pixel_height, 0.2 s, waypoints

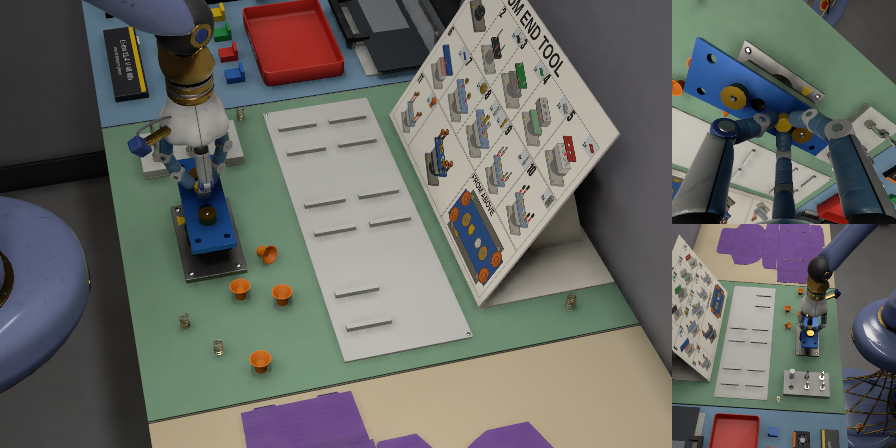R -185 997 1135, 0 100 0, -29 0 96, 14, tips 0 -15 146, 13 7 146, -13 7 147. Base. Camera 1092, 0 69 73, 100 0 0

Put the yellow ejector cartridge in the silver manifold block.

R199181096500500500504t500497500i502501500m499500499 B500500500
